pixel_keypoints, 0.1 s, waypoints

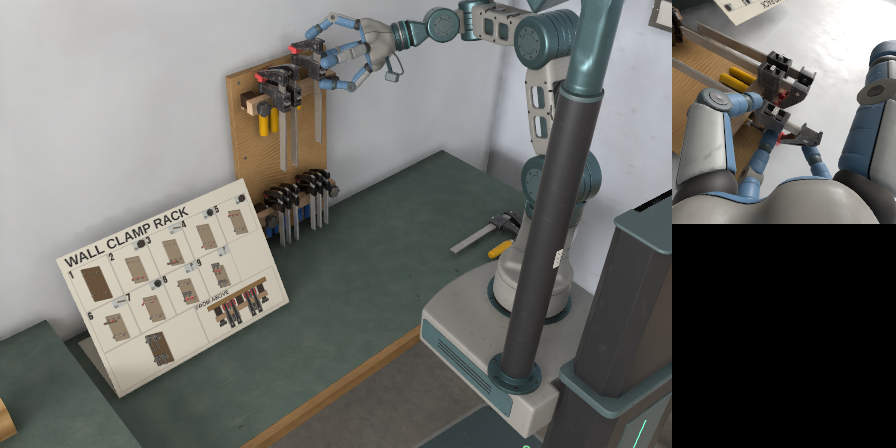R -34 -346 1471, -96 26 7, -27 -91 -31, 83, tips 0 -51 157, 123 0 139, 0 51 157, -26 0 163. Base. Camera 1119, 0 -79 -61

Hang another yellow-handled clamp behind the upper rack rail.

R538234504489288502477227505t500522495m500465489r508500497 B500500500
